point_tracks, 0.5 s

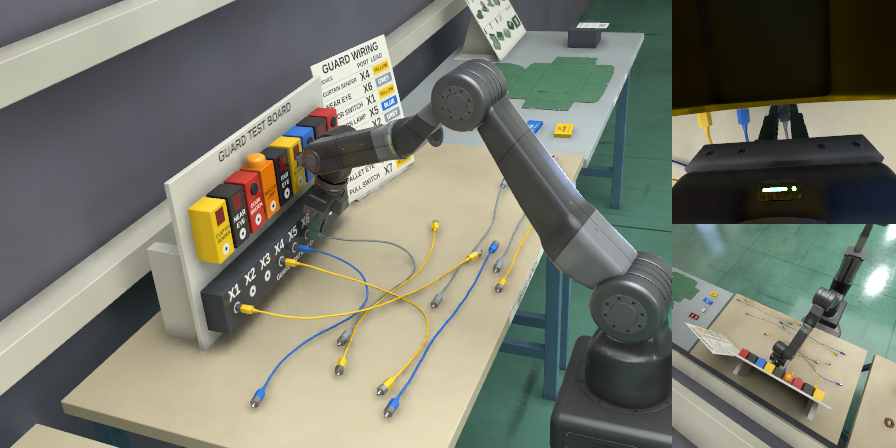R -44 17 1772, -24 78 58, 42 -46 79, 15. Base. Camera 914, -10 -88 -46
0: (327.5, 186.5, 1.703)
1: (311.4, 234.4, 1.759)
2: (318.4, 226.9, 1.786)
base: (0.000, 0.000, 0.000)

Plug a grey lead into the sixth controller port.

0: (329.0, 185.5, 1.700)
1: (311.6, 234.8, 1.751)
2: (321.2, 224.6, 1.789)
base: (0.000, 0.000, -0.001)
